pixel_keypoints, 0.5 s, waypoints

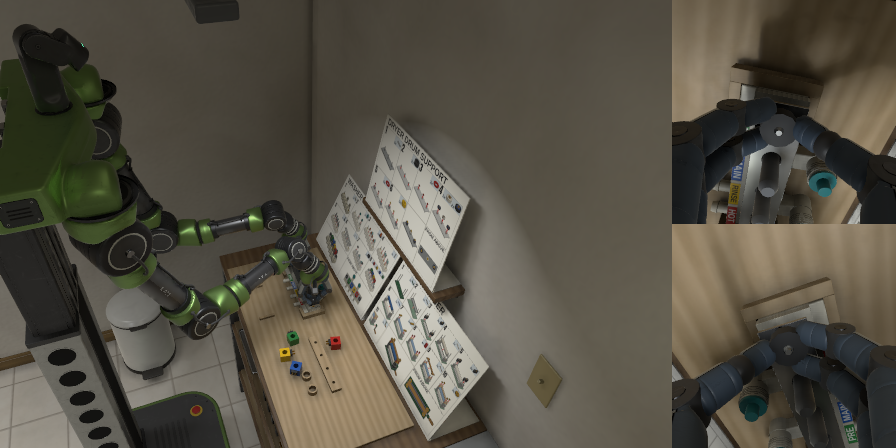R -71 240 1699, -4 76 64, -99 7 -14, 10, tips 0 -13 143, 12 16 145, -12 12 145. L -142 123 1832, -3 76 65, 88 -29 39, 12, tips 0 14 143, 12 -14 145, -12 -16 146. Base. Camera 1353, 4 -76 -65

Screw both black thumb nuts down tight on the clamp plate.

R478570500480609500475610501t500510496i500491497m500493498 L458513500460550499455552502t500492497i500506498m500508497 B500500500
